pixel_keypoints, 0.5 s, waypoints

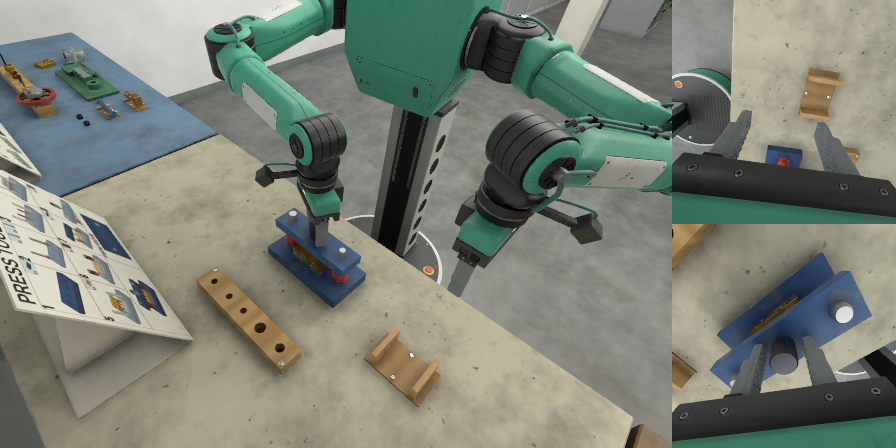R -38 14 728, -5 71 70, -35 -67 65, 43. L 200 70 545, -6 72 70, -69 48 -55, 72. Camera 631, 6 -71 -70

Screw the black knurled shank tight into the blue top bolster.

R481438500493519512467499488 L662480500617595500647545500
